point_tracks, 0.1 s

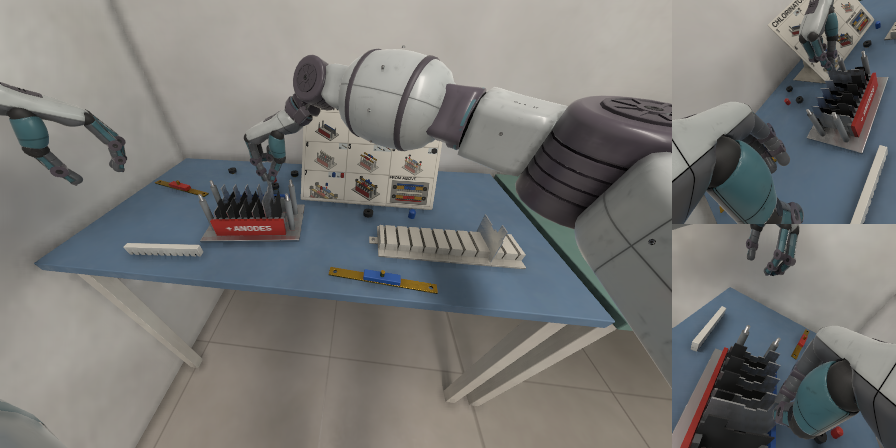R -179 -130 592, -13 77 63, -96 -25 10, 0, tips 21 51 152, 25 66 154, 9 55 78. L -506 -116 470, 0 76 65, -60 52 -61, 50, tips 22 -23 153, 30 -93 154, 6 -93 154. Camera 423, 0 -76 -65
0: (264.3, 126.7, 0.517)
1: (270.8, 174.6, 0.591)
2: (263.8, 172.9, 0.593)
3: (0.021, 0.051, 0.152)
4: (0.025, 0.066, 0.154)
5: (0.009, 0.055, 0.078)
10: (45.5, 104.7, 0.392)
11: (71.9, 174.3, 0.449)
12: (113.8, 161.9, 0.491)
13: (0.022, -0.023, 0.153)
14: (0.030, -0.093, 0.154)
15: (0.006, -0.093, 0.154)

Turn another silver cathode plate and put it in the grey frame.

0: (264.8, 128.9, 0.520)
1: (271.2, 176.3, 0.594)
2: (264.2, 174.6, 0.596)
3: (0.030, 0.081, 0.138)
4: (0.031, 0.035, 0.139)
5: (0.009, 0.055, 0.079)
10: (45.5, 104.8, 0.392)
11: (71.8, 174.4, 0.449)
12: (113.8, 161.9, 0.491)
13: (0.022, -0.022, 0.153)
14: (0.030, -0.092, 0.155)
